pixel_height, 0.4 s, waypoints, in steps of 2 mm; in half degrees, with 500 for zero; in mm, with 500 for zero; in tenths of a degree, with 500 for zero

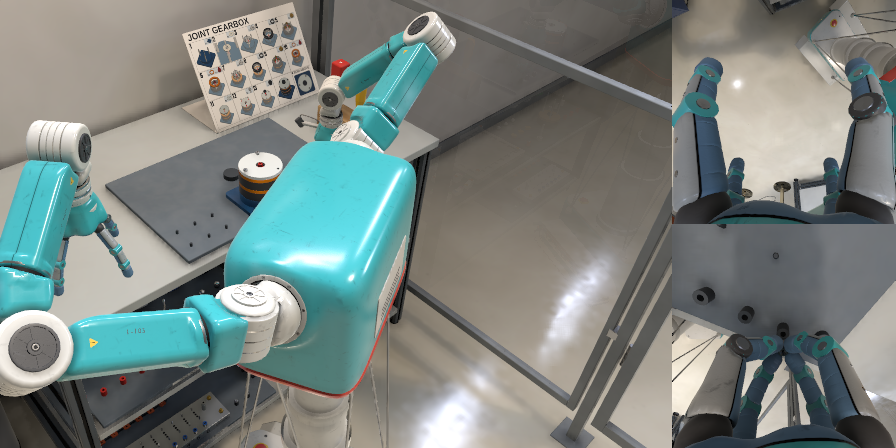R 43 1031 1496, 0 100 0, 90 0 43, 8, tips 0 -10 122, 9 0 122, 0 11 122, -12 0 122. L -352 744 777, 0 100 0, 33 0 94, 126, tips 0 73 123, 73 0 123, 0 -73 123, -73 0 123. Base. Camera 1947, 4 64 77, 100 -6 0

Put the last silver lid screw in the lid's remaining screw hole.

R329137498500500499492t500502499i497500499m500497499r504500499 L087258602500500500500 B500500500
